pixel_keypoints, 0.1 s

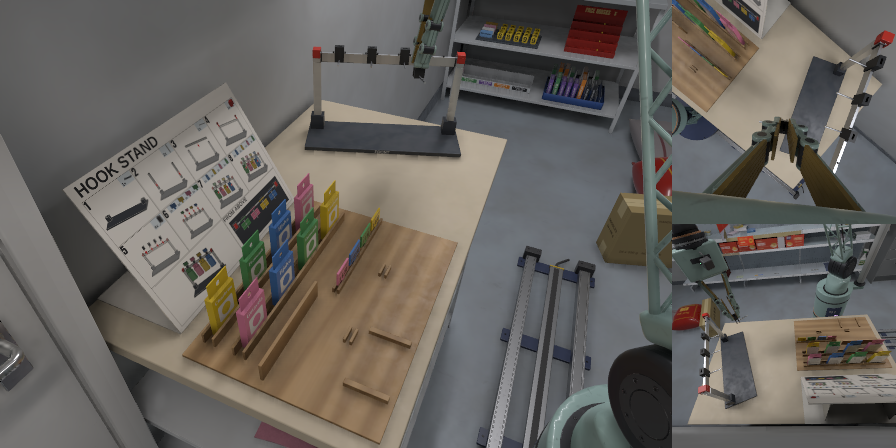R 193 -380 1067, -16 77 61, -13 -63 76, 14. Base. Camera 1529, 1 -76 -64

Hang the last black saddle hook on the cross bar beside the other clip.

R606151533592236536590230530 B500500500
